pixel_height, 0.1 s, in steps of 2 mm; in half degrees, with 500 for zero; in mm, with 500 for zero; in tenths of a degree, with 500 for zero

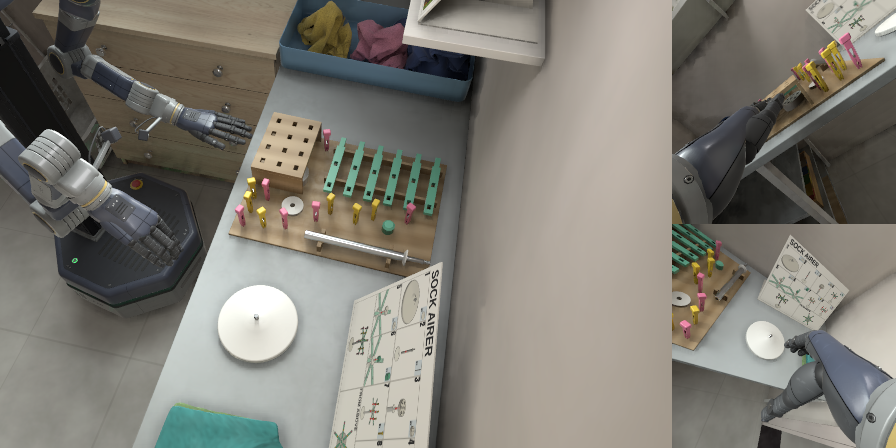R -331 870 480, 0 100 0, 91 0 -41, 96, tips 15 -12 123, 21 106 124, 4 106 125, -13 107 122, -28 104 102. L -275 1094 884, 49 86 -13, -84 51 21, 29, tips 55 -104 75, 26 -142 99, 5 -153 102, -17 -145 97, -40 -121 88. Base. Camera 1893, 3 86 51, 100 -3 0

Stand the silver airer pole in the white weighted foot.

L226155387499500496501t501500499i500497496m500500500r500501500l499498497
